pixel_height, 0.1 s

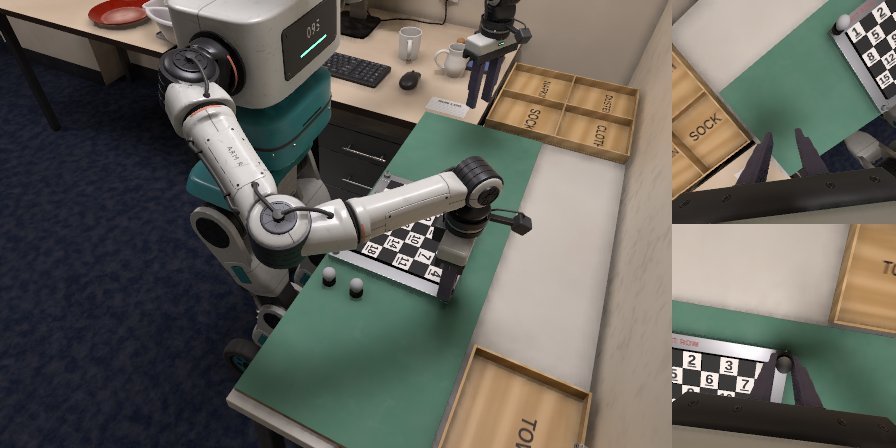R 205 734 543, -1 100 0, -44 -1 -90, 26. L 349 641 1042, 0 100 0, -83 0 -55, 40. Base. Camera 788, 0 72 69, 100 1 0

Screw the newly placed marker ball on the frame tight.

R446285054500539500496 L478098147 B500500500
